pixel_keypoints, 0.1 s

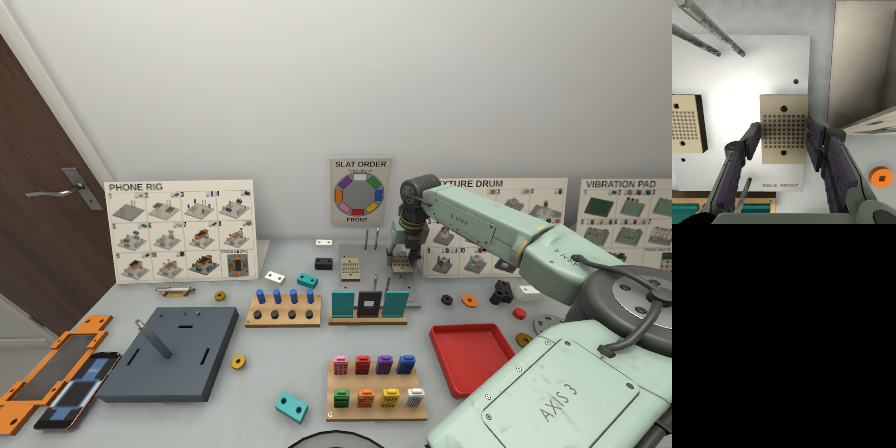R 195 107 697, 0 74 67, 100 0 0, 55. Base. Head 0 36. Camera 557, 0 -81 -59

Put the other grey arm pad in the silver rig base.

R571511504552554504574554504 E500500
